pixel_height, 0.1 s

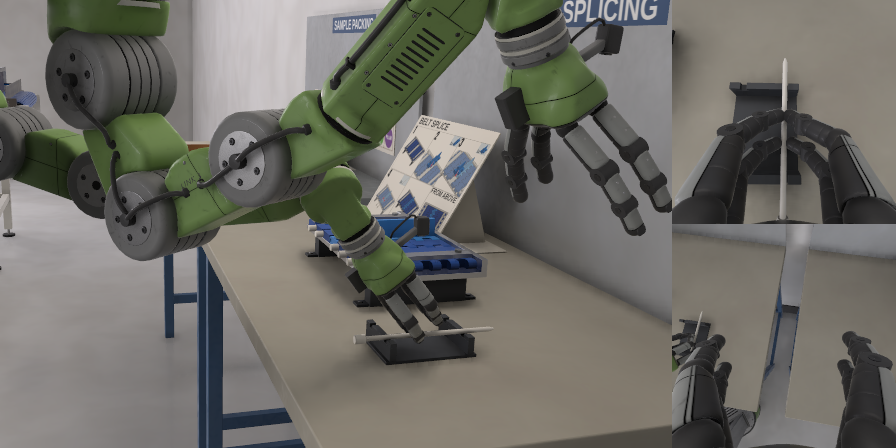R 241 127 712, 44 87 23, 46 0 -89, 126, tips 18 -74 147, 18 74 147, -18 74 147, -18 -74 147. L 139 378 1025, 58 80 17, 29 0 -96, 0, tips 19 6 146, 18 -7 146, -18 -9 146, -18 10 146. Base. Camera 427, 1 22 97, 100 -4 0

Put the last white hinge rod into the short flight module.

R583193300500500500500i500500500m500500500r500500500 L420303077t500498499i500503498m500505498r500495498 B500500500
